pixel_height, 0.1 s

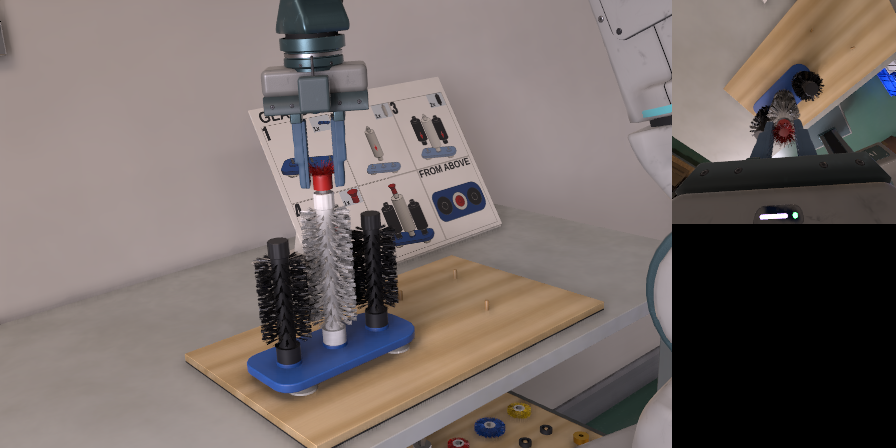R -29 196 823, 0 100 0, 100 0 -2, 27. Camera 434, -2 29 96, 100 7 0

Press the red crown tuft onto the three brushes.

R322176237500500500473
